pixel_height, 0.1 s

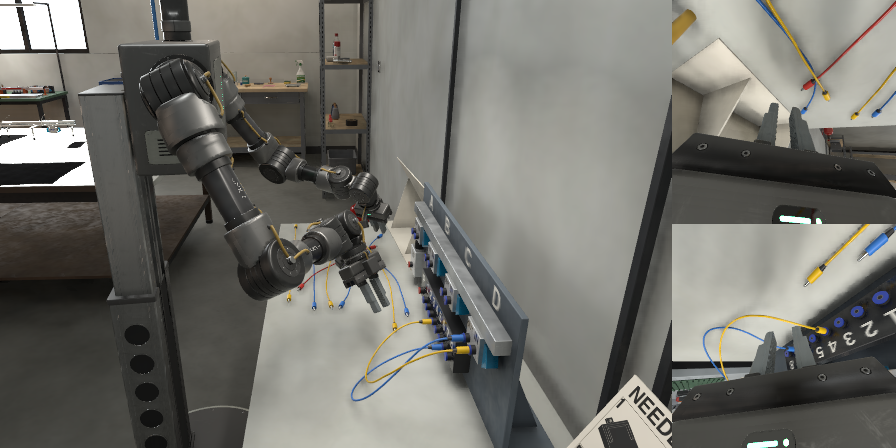R 106 628 1063, 45 82 -36, 67 -4 74, 24. L 146 630 1563, 30 83 47, -83 -1 55, 17. Base. Camera 731, 0 37 93, 100 0 0

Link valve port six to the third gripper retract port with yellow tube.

R386302093504519503500 L374226095502483499500 B500500500
